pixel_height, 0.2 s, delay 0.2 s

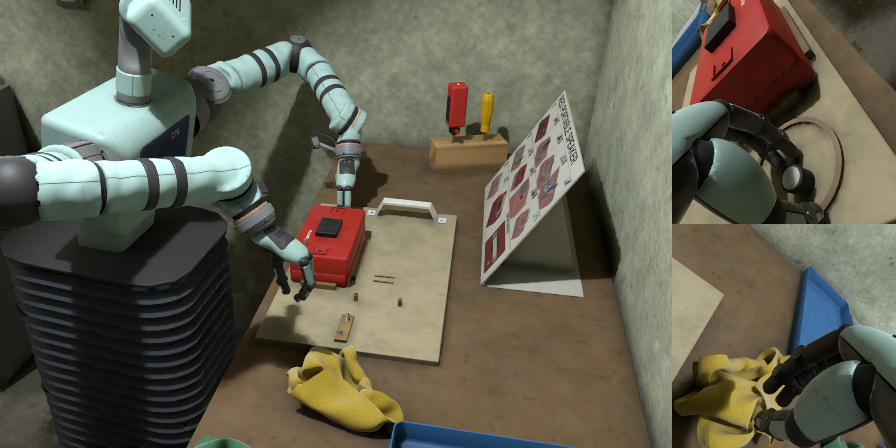R -75 609 840, 0 100 0, 88 0 -48, 12, tips 12 27 105, 20 52 106, 5 51 105. L 8 743 1340, 0 100 1, -1 -1 100, 38, tips 13 -14 104, 20 -64 105, 5 -65 105. Base. Camera 769, -1 50 86, 100 1 0

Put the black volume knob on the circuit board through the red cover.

R292289161500500500499t500500500i500500500m500500500 L343208026500500500491t500499500i500508500m500507500
